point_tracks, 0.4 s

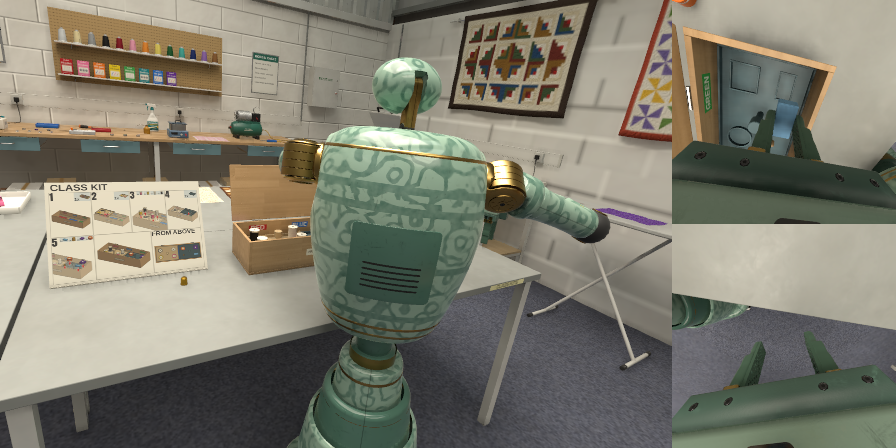R 510 47 1245, -10 95 30, 60 -19 77, 55. L 91 -36 1441, -10 95 31, 50 32 -81, 25. Base. Camera 1368, 10 -95 -31
0: (494.4, 202.6, 1.208)
1: (483.0, 239.4, 1.215)
2: (489.4, 234.5, 1.274)
10: (362.1, 183.7, 1.404)
11: (361.4, 215.5, 1.423)
12: (355.1, 212.1, 1.459)
base: (0.000, 0.000, 0.000)

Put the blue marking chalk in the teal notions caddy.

0: (494.3, 202.5, 1.208)
1: (482.9, 239.3, 1.215)
2: (489.3, 234.5, 1.274)
10: (362.0, 183.6, 1.404)
11: (360.5, 215.0, 1.427)
12: (355.6, 212.4, 1.455)
base: (0.009, -0.007, 0.016)
